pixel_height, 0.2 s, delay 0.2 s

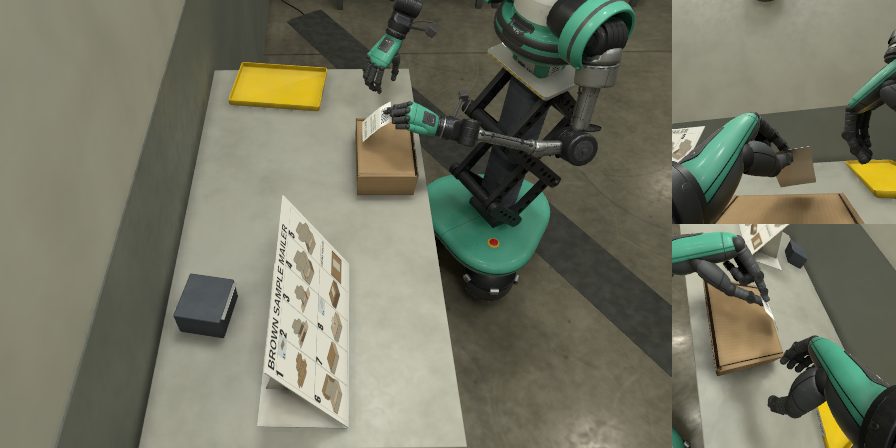R 144 1038 1385, 6 100 6, -71 9 -70, 52, tips 15 13 125, 21 80 125, 4 80 125, -12 81 121, -27 83 109. L 143 1028 1235, -81 40 43, 54 79 30, 0, tips 16 -43 124, 17 -52 125, 6 -46 62, -10 -44 55, -23 -43 50. Base. Camera 1208, 0 77 63, 100 0 0

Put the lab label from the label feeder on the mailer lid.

R385082170500500500499t500500500i500500500m500500500r500500500l500499500 L388117166496502500500t503486495i503522489m500500500r500500500l500500500 B500500500
